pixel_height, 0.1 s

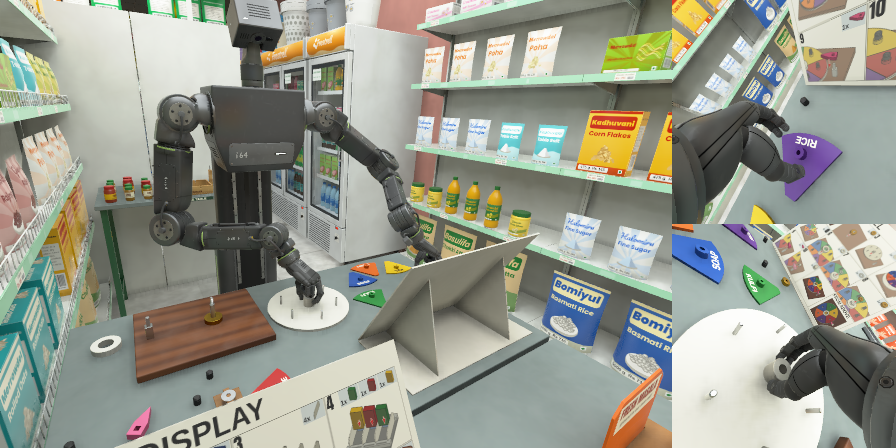R -61 510 848, 0 100 0, 94 0 -34, 27, tips 13 19 104, 20 58 106, 5 59 105, -8 34 56, -18 33 50. L 311 492 997, 0 100 1, -100 0 0, 50, tips 13 -8 104, 20 -71 105, 5 -70 106, -8 -33 55, -18 -33 50. Base. Camera 540, 1 32 95, 100 -3 0

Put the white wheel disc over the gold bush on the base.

R307297028500500500482t500510498i499493498m500494498r500500498l500500499 L426271048500500500499t500499500i500500500m500500500r500500500l500500500 B500500500
